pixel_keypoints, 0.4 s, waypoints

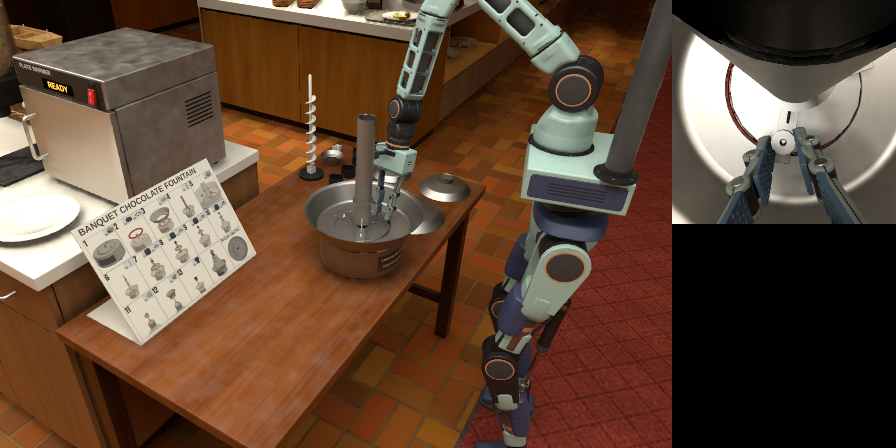R 131 -37 1502, -16 91 39, -77 -36 53, 24. Base. Camera 923, 1 -84 -54

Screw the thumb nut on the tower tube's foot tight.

R556418498550483500542474501 B500500500
